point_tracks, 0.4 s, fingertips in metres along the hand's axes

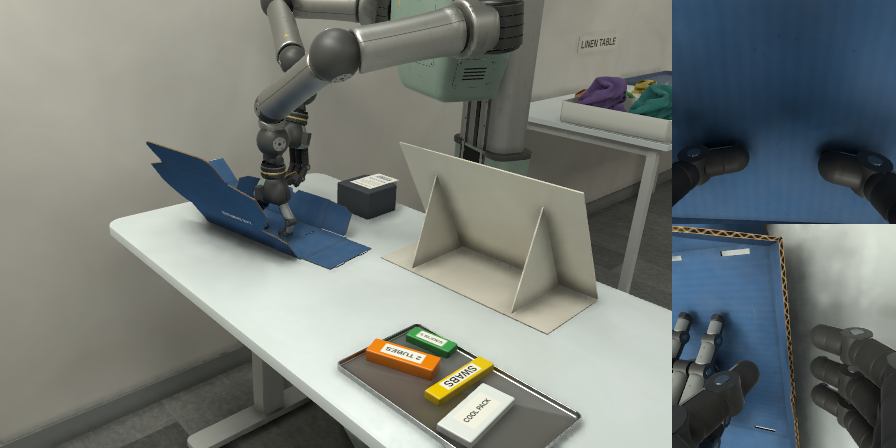R -138 -122 1640, -22 96 15, 62 2 78, 33, tips 0 -26 144, 23 25 146, 0 25 146, -23 25 147. L -154 20 1526, -3 92 39, 73 29 -62, 41, tips 0 30 128, 23 -102 130, 0 -29 130, -23 -101 130. Base. Camera 1361, 2 -92 -38
0: (292.5, 132.6, 1.622)
1: (276.1, 176.3, 1.619)
2: (289.9, 177.9, 1.661)
3 thumb: (0.000, -0.026, 0.144)
4 index: (0.023, 0.025, 0.146)
5 middle: (0.000, 0.025, 0.146)
6 ring: (-0.023, 0.025, 0.147)
10: (272.4, 185.4, 1.479)
11: (281.1, 234.9, 1.507)
12: (264.7, 227.6, 1.544)
13 thumb: (0.000, 0.030, 0.128)
14 index: (0.023, -0.102, 0.130)
15 middle: (0.000, -0.029, 0.130)
16 ring: (-0.023, -0.101, 0.130)
base: (0.000, 0.000, 0.000)

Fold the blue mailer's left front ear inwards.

0: (289.0, 143.2, 1.627)
1: (272.3, 186.8, 1.624)
2: (286.9, 188.2, 1.667)
3 thumb: (0.000, -0.027, 0.145)
4 index: (0.023, 0.026, 0.146)
5 middle: (0.000, 0.026, 0.147)
6 ring: (-0.023, 0.026, 0.147)
10: (272.8, 190.8, 1.484)
11: (284.6, 241.2, 1.505)
12: (263.2, 231.8, 1.555)
13 thumb: (0.000, 0.033, 0.131)
14 index: (0.023, -0.104, 0.128)
15 middle: (0.000, -0.044, 0.138)
16 ring: (-0.023, -0.103, 0.128)
